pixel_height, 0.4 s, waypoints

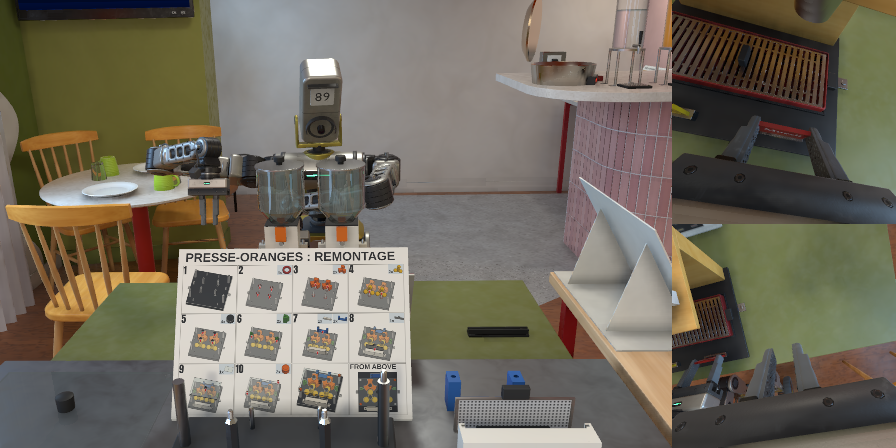R -373 540 1679, -1 96 -30, -100 0 3, 22. L -150 703 1685, -2 76 -64, -100 0 3, 59. Base. Camera 762, -1 31 95, 100 2 0

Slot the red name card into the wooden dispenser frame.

R209220220499500500500 L289272055501500499490 B500500500
